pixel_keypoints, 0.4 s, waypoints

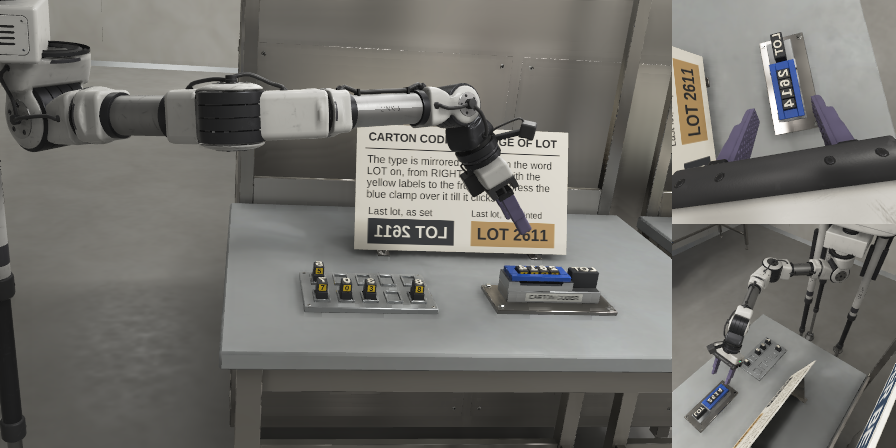R 298 -10 1308, 51 78 35, 10 35 -93, 62. Base. Camera 571, 7 -94 -34

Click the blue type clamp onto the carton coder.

done
